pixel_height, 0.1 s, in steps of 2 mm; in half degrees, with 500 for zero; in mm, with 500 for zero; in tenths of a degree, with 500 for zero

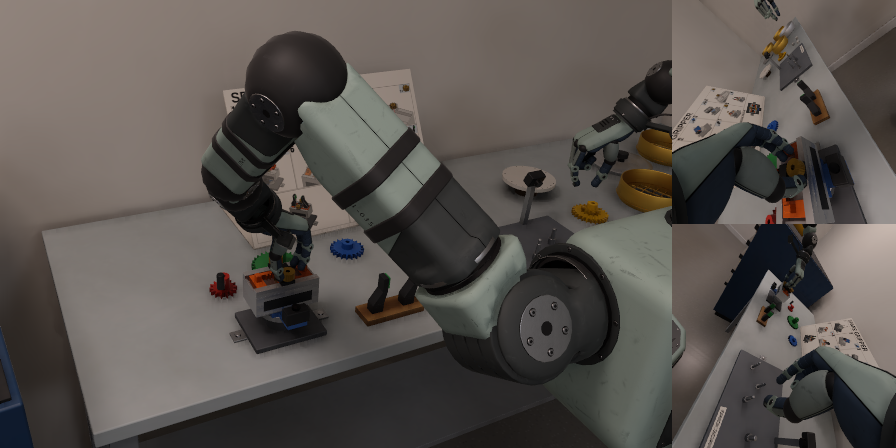R 465 502 1049, 1 100 0, -100 1 -4, 10, tips 12 23 104, 12 56 105, 5 37 62, -8 34 55. L -36 573 840, 1 100 1, -58 1 -81, 28, tips 13 -18 104, 20 -59 105, 5 -59 105, -9 -34 52. Base. Camera 1520, 3 51 86, 100 -6 0

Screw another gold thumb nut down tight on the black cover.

R585180509t500500500i500500500m500500500r500500500 L288266474500447500499t500500500i500500500m500500500r500501503 B500500500
